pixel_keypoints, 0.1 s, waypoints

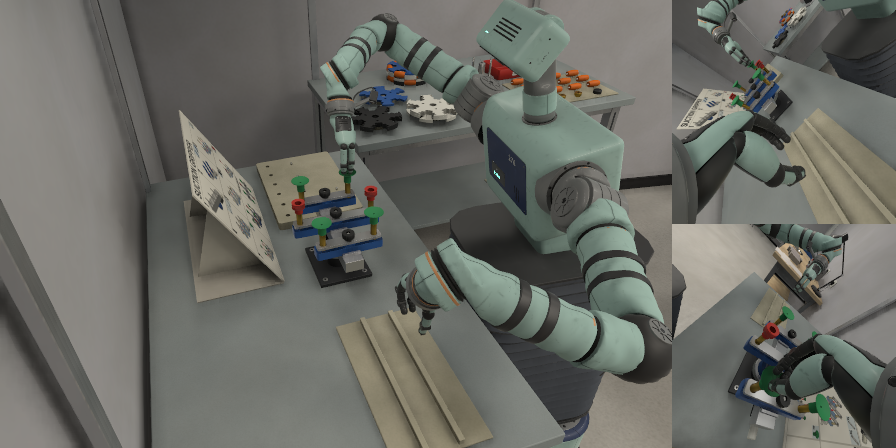R 26 -128 1157, 3 81 59, 1 59 -81, 6, tips 13 30 105, 18 48 105, 3 48 105. L 129 151 829, 3 81 58, 31 55 -78, 36, tips 13 -15 104, 18 -64 105, 3 -63 105. Base. Camera 750, -3 -81 -58

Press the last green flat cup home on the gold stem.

R510342500510413498511418503t500500500i500500500m500500500 L584552500585655502571622498t500500500 B500499500
